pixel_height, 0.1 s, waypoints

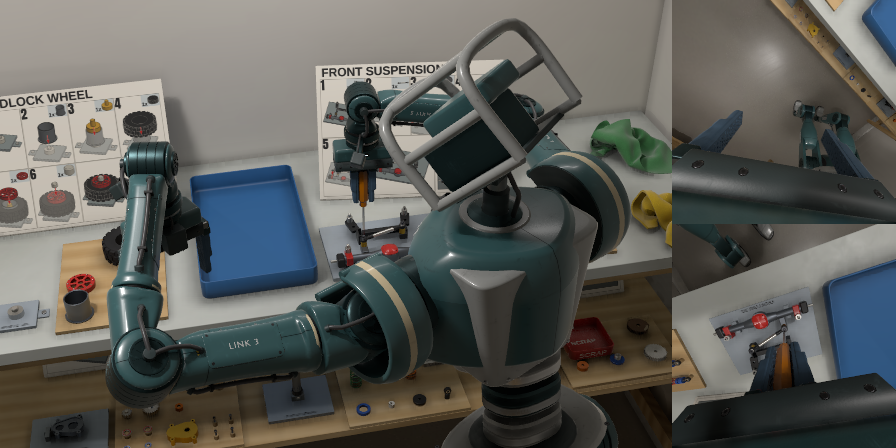R 18 1053 1577, 0 100 0, -99 0 -11, 20. L -283 905 1139, 0 100 0, 79 0 62, 110. Base. Camera 1213, -2 58 81, 100 3 0

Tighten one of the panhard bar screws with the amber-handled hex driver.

R363194159500418500496 L171278308 B500500500
